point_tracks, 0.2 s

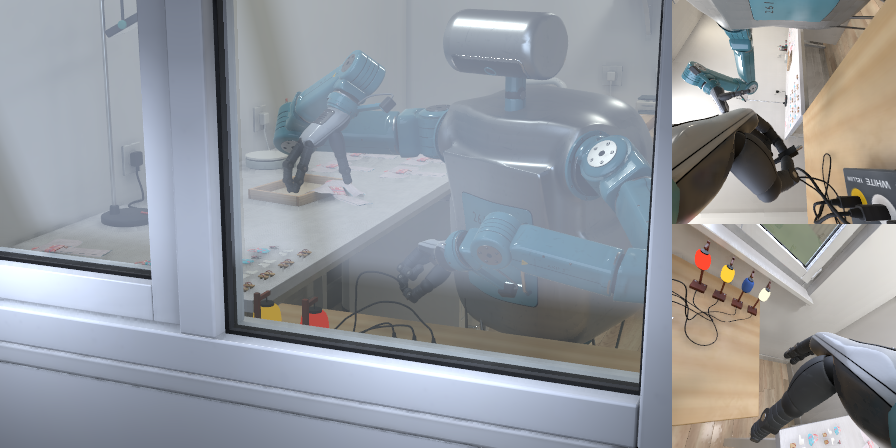R -28 -78 2096, 1 97 25, -84 14 -52, 96, tips 15 -12 123, 21 106 124, 4 106 125. L 105 113 1860, -69 68 26, 18 50 -85, 1, tips 18 -34 106, 19 -56 108, 6 -45 64. Camera 703, -1 -97 -25
0: (318.9, 117.5, 2.066)
1: (345.9, 177.3, 2.126)
2: (293.2, 185.0, 2.066)
3: (0.015, -0.012, 0.123)
4: (0.021, 0.106, 0.124)
5: (0.004, 0.106, 0.125)
10: (450.0, 242.4, 1.829)
11: (399.9, 294.8, 1.851)
12: (397.1, 287.6, 1.869)
13: (0.018, -0.034, 0.106)
14: (0.019, -0.056, 0.108)
15: (0.006, -0.045, 0.064)

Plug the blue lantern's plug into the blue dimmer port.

0: (318.9, 117.4, 2.066)
1: (345.9, 177.2, 2.126)
2: (293.2, 184.9, 2.066)
10: (462.9, 249.0, 1.811)
11: (406.5, 295.7, 1.834)
12: (405.0, 289.3, 1.852)
13: (0.019, -0.037, 0.104)
14: (0.019, -0.052, 0.106)
